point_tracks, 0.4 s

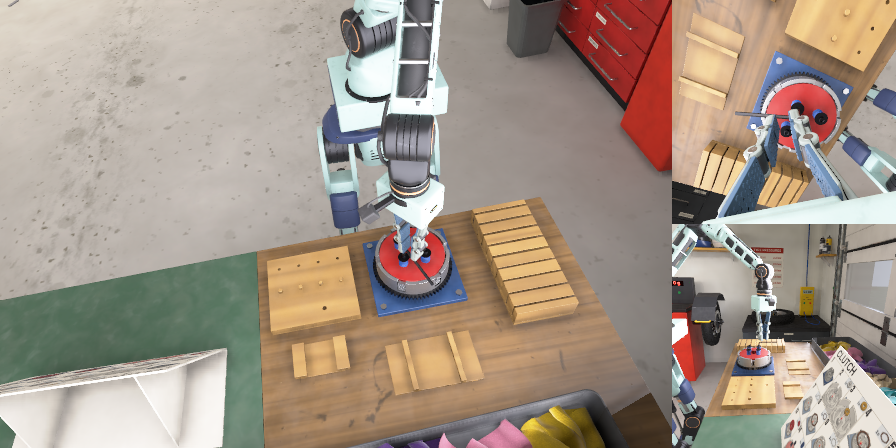R 141 42 898, 13 59 80, -72 -49 49, 17. Base. Camera 903, -13 -62 -77
0: (409.0, 206.0, 0.802)
1: (417.5, 250.4, 0.889)
2: (401.9, 240.3, 0.907)
base: (0.000, 0.000, 0.000)

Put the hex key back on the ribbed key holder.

0: (410.4, 209.0, 0.800)
1: (419.5, 247.0, 0.895)
2: (399.9, 244.7, 0.903)
